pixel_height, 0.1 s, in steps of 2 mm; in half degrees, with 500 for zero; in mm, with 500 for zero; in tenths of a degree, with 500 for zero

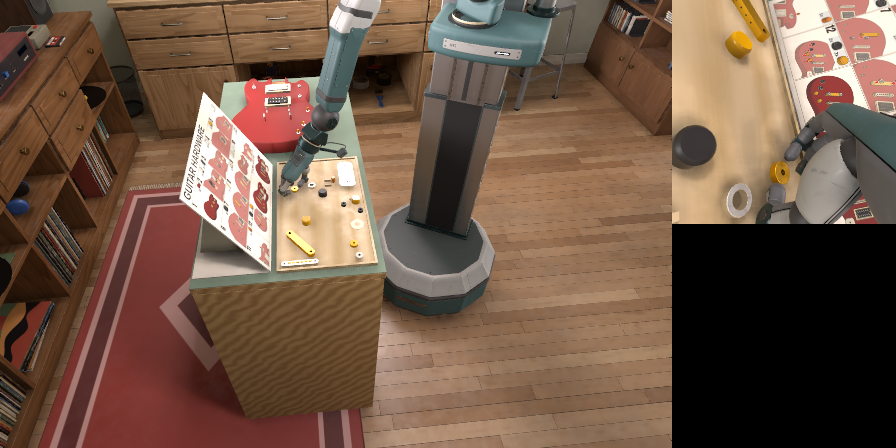R -144 865 971, -16 98 15, -69 0 -72, 17, tips 17 24 107, 17 69 107, 6 44 75. Base. Camera 1728, -2 72 69, 100 2 0

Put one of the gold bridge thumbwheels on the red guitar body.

R293190432500500500499t501502500i500498501m500500500 B500500500
